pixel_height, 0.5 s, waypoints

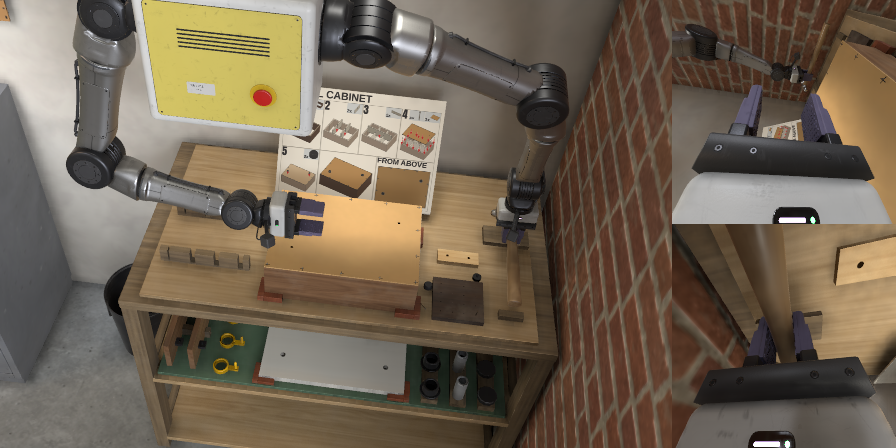R 514 1322 1233, 4 100 -4, -99 5 13, 23. L 22 1147 1098, 99 0 -12, 0 100 0, 50. Base. Camera 1416, 4 73 69, 100 -5 0

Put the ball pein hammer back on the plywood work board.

R509245054500500499477 L317218270 B500500500
